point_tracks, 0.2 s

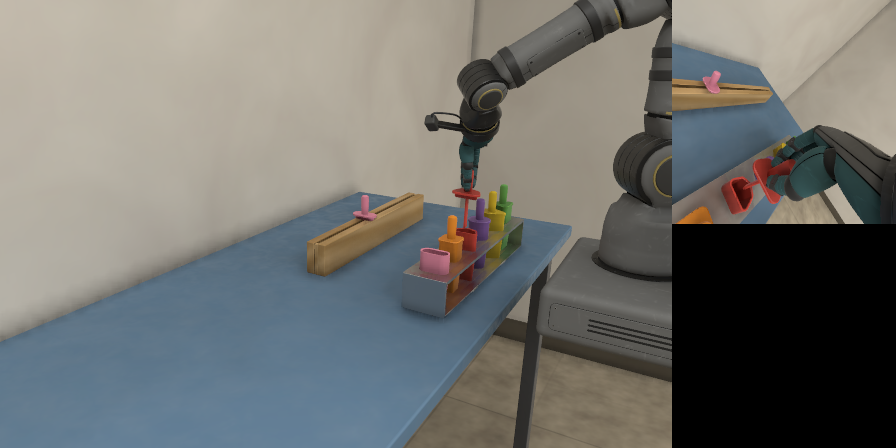R 243 -76 1086, 0 94 34, 26 -33 91, 9, tips 13 28 104, 20 49 105, 5 50 105. Base. Camera 452, 1 -95 -30
0: (472.5, 116.6, 1.045)
1: (466.6, 184.0, 1.073)
2: (467.6, 179.8, 1.099)
3: (0.013, 0.028, 0.104)
4: (0.020, 0.049, 0.105)
5: (0.005, 0.050, 0.105)
base: (0.000, 0.000, 0.000)

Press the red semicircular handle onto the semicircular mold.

0: (472.0, 125.8, 1.050)
1: (466.8, 191.9, 1.082)
2: (467.5, 188.9, 1.100)
3: (0.013, 0.031, 0.103)
4: (0.019, 0.048, 0.105)
5: (0.005, 0.049, 0.104)
